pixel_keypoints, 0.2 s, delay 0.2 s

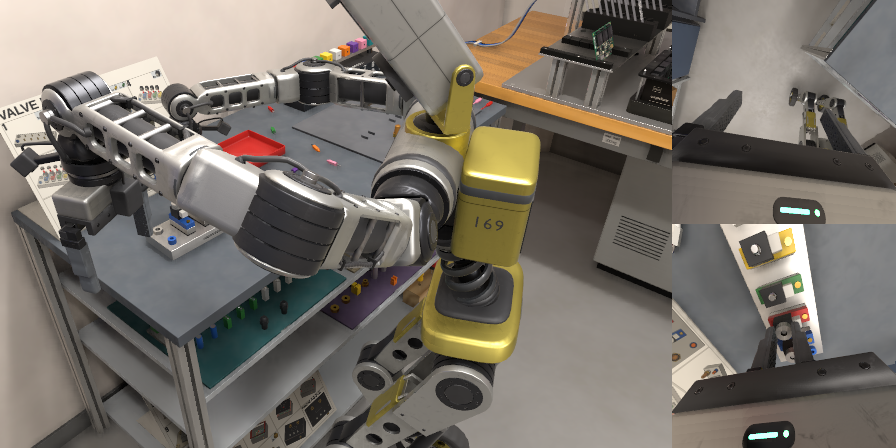R -309 -71 1303, -1 81 59, 69 43 -58, 21. L -282 38 777, -1 81 59, 30 -56 77, 110. Base. Camera 805, 1 -81 -59

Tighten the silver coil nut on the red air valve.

R350378500351442504365459497 L263424500 B500500500
